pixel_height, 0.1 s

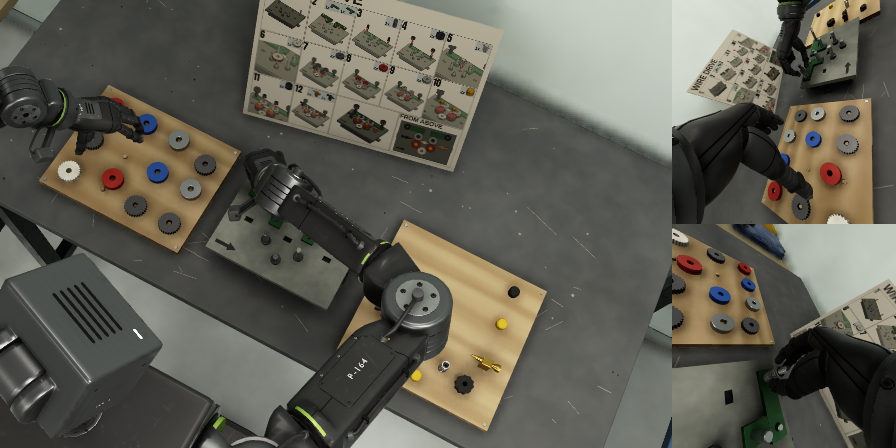R -34 1318 578, -1 100 2, -31 -2 95, 20, tips 13 23 105, 20 56 105, 5 55 105, -8 34 53, -18 33 48. L -283 1252 614, 0 100 0, -95 0 -30, 81, tips 13 10 103, 18 -89 104, 3 -90 105, -11 -90 102, -24 -88 86. Base. Camera 1396, 7 93 36, 100 -8 0

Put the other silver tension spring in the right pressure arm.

R261179109500500500504t500498500i500502500m500502500r500500502l500500501 L108142144500500500500t500500500i500500500m500500500l500500500 B500500500
